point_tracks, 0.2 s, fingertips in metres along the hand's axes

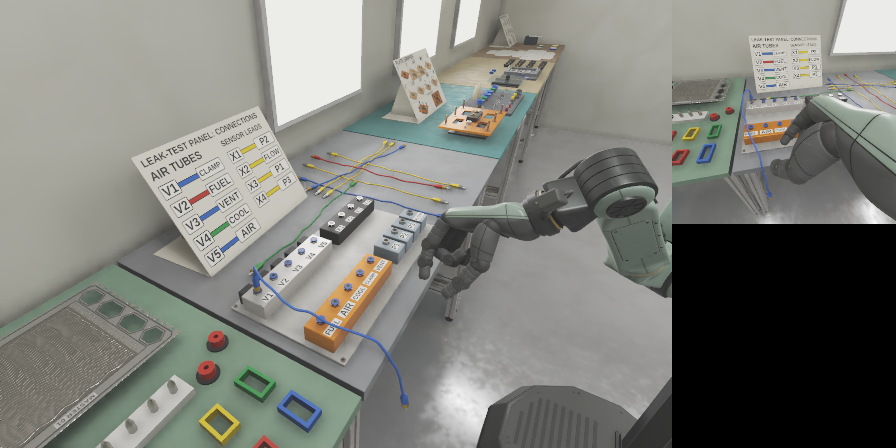R 162 87 587, -46 86 22, -52 -46 72, 17, tips 19 31 149, 20 81 150, 8 53 90, -13 49 80. Base. Camera 1410, -2 -84 -55
0: (478.3, 212.0, 0.561)
1: (445.8, 284.4, 0.574)
2: (429.1, 271.3, 0.601)
3 thumb: (0.019, 0.031, 0.149)
4 index: (0.020, 0.081, 0.150)
5 middle: (0.008, 0.053, 0.090)
6 ring: (-0.013, 0.049, 0.080)
base: (0.000, 0.000, 0.000)

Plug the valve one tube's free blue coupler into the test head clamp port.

0: (488.6, 241.2, 0.570)
1: (456.7, 311.5, 0.586)
2: (440.5, 297.3, 0.614)
3 thumb: (0.020, 0.031, 0.149)
5 middle: (0.008, 0.052, 0.090)
6 ring: (-0.013, 0.048, 0.080)
